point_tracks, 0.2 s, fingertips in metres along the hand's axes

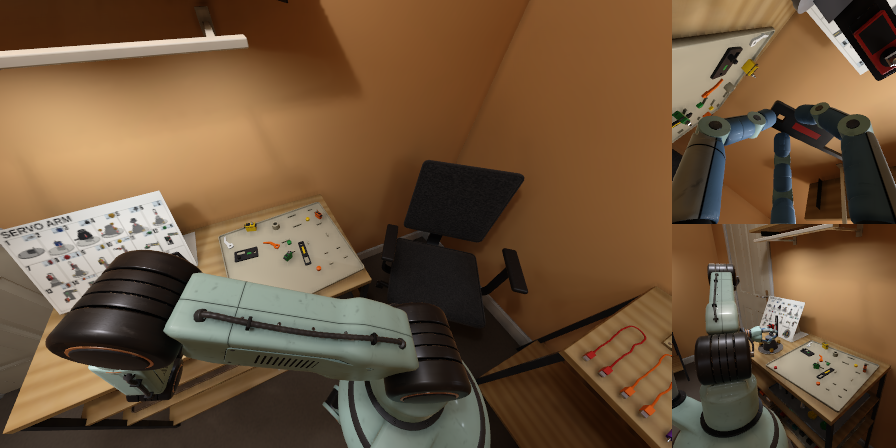R -404 167 657, -15 -60 78, -30 -73 -62, 23, tips 0 -18 145, 20 9 146, -17 7 146. Base. Head -48 48. Camera 1553, 0 -67 -74
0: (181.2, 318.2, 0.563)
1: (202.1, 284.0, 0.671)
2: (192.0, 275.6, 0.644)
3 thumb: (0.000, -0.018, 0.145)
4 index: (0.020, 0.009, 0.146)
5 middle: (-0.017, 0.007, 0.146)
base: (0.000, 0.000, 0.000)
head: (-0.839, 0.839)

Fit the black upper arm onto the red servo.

0: (170.4, 330.3, 0.547)
1: (186.0, 291.1, 0.644)
2: (179.4, 286.1, 0.625)
3 thumb: (0.000, -0.014, 0.143)
4 index: (0.010, 0.006, 0.142)
5 middle: (-0.007, 0.004, 0.142)
